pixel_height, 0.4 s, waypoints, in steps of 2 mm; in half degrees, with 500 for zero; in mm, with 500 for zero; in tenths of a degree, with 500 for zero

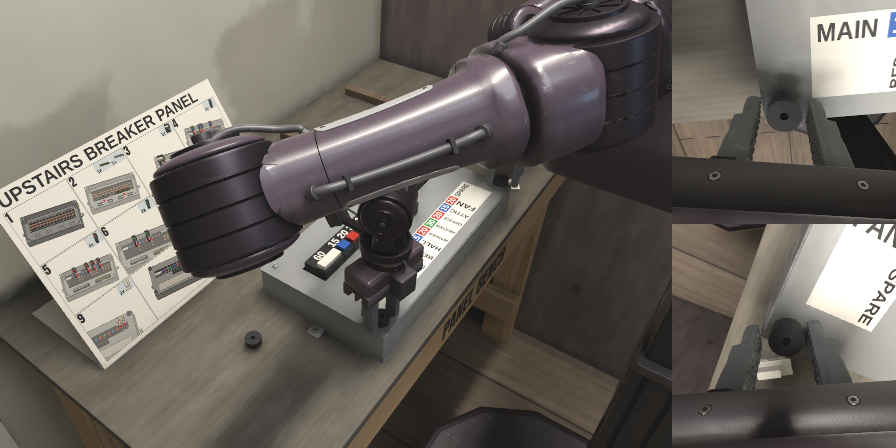R 308 669 907, 0 100 0, -99 0 13, 36. L 59 667 571, 0 100 0, 73 0 69, 36. Base. Camera 1572, -1 65 76, 100 1 0

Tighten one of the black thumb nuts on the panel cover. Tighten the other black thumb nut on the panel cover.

R502178452500390500500 L380314453500390500500 B500500500
